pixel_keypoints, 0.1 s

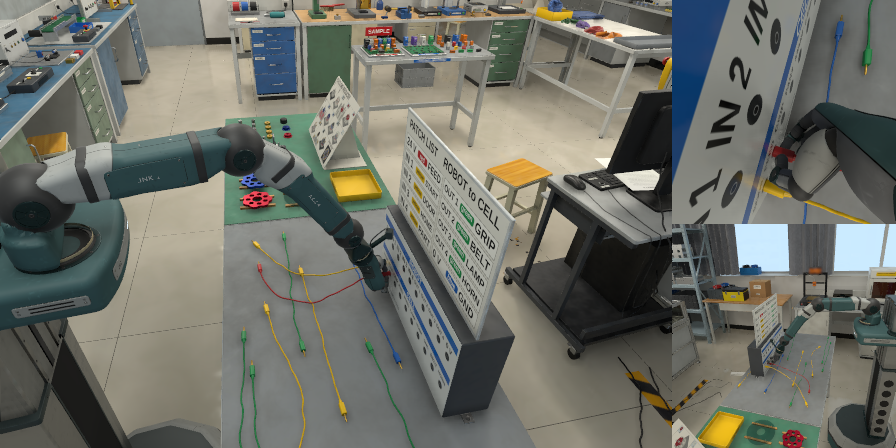R 142 141 1221, 43 4 90, 8 99 -8, 2, tips 17 34 106, 18 57 109, 6 45 63. Base. Camera 889, 1 -81 -58

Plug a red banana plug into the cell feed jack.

R534578500548569500549577500t500499500i500500500m500500501 B500500500
